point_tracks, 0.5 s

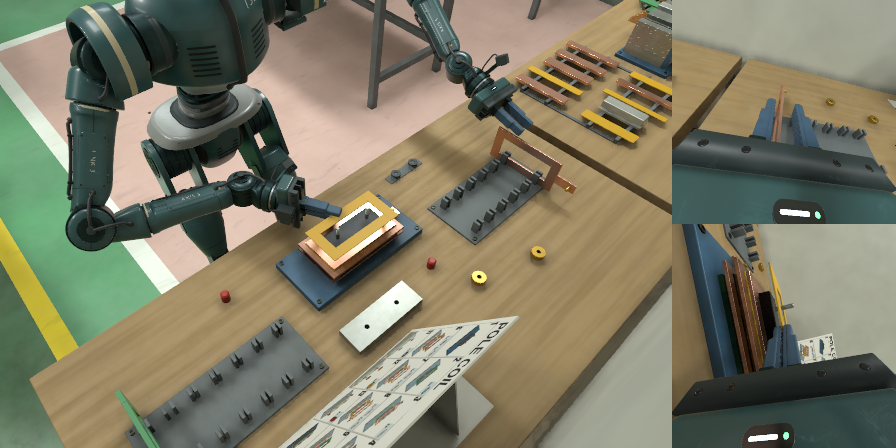R -1 -22 1025, 95 25 -19, 1 -63 -78, 1. L 428 -224 1145, 64 73 -25, -75 51 -43, 25. Base. Camera 868, 1 -63 -78
0: (280.2, 197.9, 1.048)
1: (334.3, 215.4, 1.033)
2: (334.4, 208.7, 1.017)
10: (484.0, 90.9, 1.175)
11: (515.7, 129.4, 1.135)
12: (527.0, 121.2, 1.154)
base: (0.000, 0.000, 0.000)

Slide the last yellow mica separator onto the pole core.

0: (280.5, 198.8, 1.049)
1: (334.6, 216.1, 1.034)
2: (334.7, 209.8, 1.018)
10: (482.4, 95.9, 1.185)
11: (513.7, 134.3, 1.145)
12: (525.0, 126.0, 1.165)
